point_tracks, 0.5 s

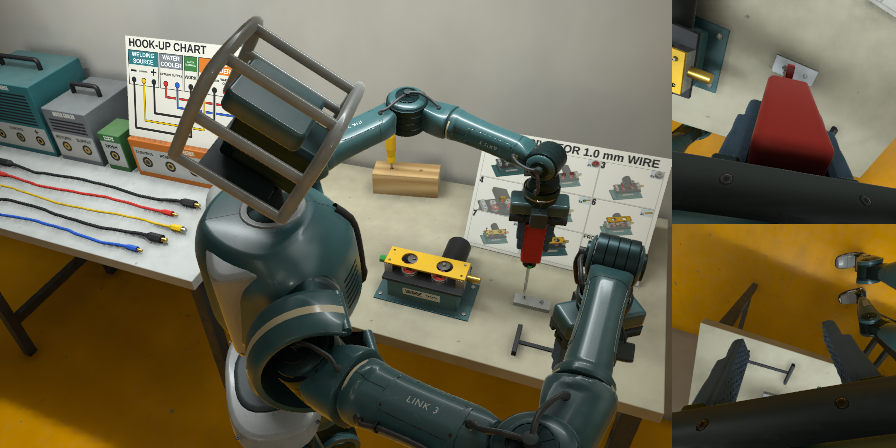R 369 207 873, 8 77 63, -98 17 -8, 69. L 418 41 1246, 9 77 63, 96 9 -25, 42. Base. Camera 1045, -8 -77 -63
0: (599.4, 306.9, 0.797)
1: (611.6, 356.2, 0.876)
2: (554.5, 367.5, 0.869)
10: (539.1, 197.4, 1.170)
11: (547.2, 244.0, 1.238)
12: (516.7, 241.1, 1.253)
base: (0.000, 0.000, 0.000)

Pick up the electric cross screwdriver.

0: (599.3, 306.9, 0.797)
1: (611.5, 356.2, 0.876)
2: (554.3, 367.4, 0.869)
10: (538.3, 201.7, 1.177)
11: (542.2, 247.4, 1.247)
12: (520.2, 245.2, 1.258)
